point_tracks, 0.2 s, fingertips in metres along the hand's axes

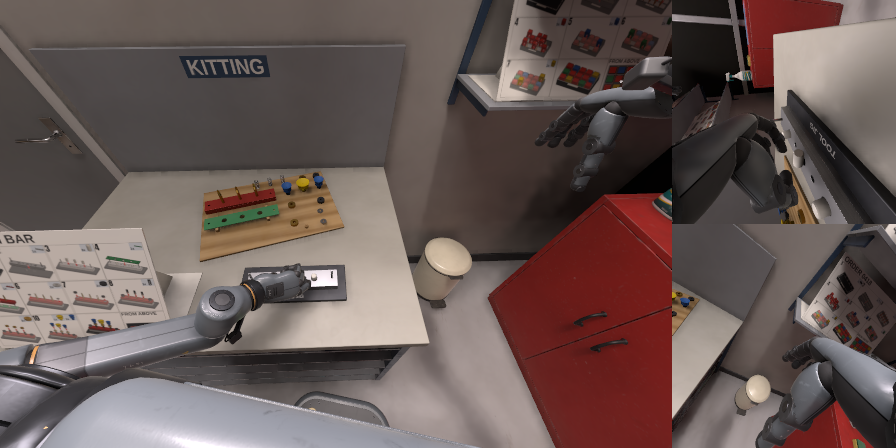R 372 -106 395, 0 64 77, 18 -75 63, 96, tips 17 -13 122, 29 106 123, 6 107 125, -18 107 121. L -122 136 651, -3 -21 98, -100 3 -2, 14, tips 18 -25 108, 26 -67 109, 6 -43 75, -13 -40 67. Base. Head 10 50. Camera 1501, 0 -64 -77
0: (631.6, 76.6, 0.303)
1: (578.9, 180.7, 0.358)
2: (548.8, 138.9, 0.432)
3 thumb: (0.017, -0.013, 0.122)
4 index: (0.029, 0.106, 0.123)
5 middle: (0.006, 0.107, 0.125)
6 ring: (-0.018, 0.107, 0.121)
10: (281.1, 296.3, 0.534)
11: (283.4, 273.9, 0.651)
12: (295.9, 273.5, 0.651)
13 thumb: (0.018, -0.025, 0.108)
14 index: (0.026, -0.067, 0.109)
15 middle: (0.006, -0.043, 0.075)
16 ring: (-0.013, -0.040, 0.067)
base: (0.000, 0.000, 0.000)
head: (0.174, 0.872)

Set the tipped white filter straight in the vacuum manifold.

0: (631.4, 76.6, 0.304)
1: (578.8, 180.6, 0.359)
2: (548.7, 138.9, 0.432)
10: (281.2, 296.4, 0.534)
11: (283.4, 274.0, 0.651)
12: (295.9, 273.6, 0.652)
13 thumb: (0.018, -0.025, 0.107)
14 index: (0.026, -0.068, 0.109)
